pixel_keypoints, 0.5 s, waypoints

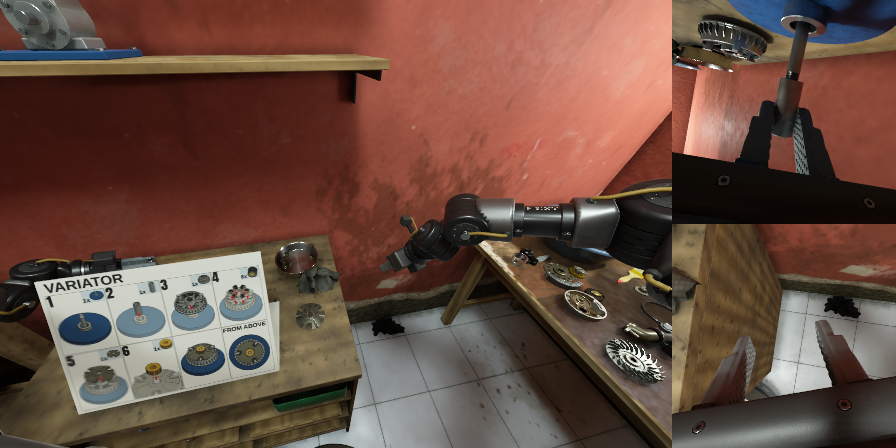R 171 120 679, -26 40 88, 86 -32 40, 55. L -564 119 680, 72 -6 69, -63 -49 61, 19. Base. Camera 622, 0 -78 -63

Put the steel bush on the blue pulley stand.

R577540500 L265581533320564521320570539 B500500500
